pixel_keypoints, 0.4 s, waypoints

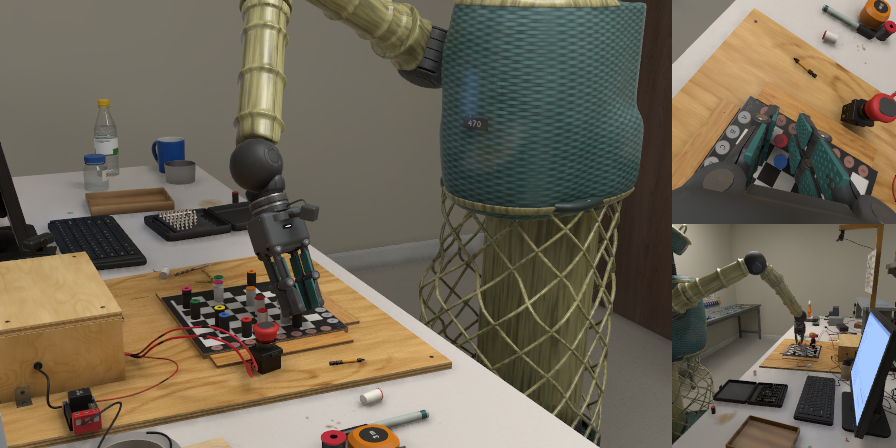R -56 122 1353, 32 94 -11, -76 18 -63, 25. Camera 562, 1 -96 -29

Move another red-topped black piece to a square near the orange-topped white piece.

R441508500472610497456617503
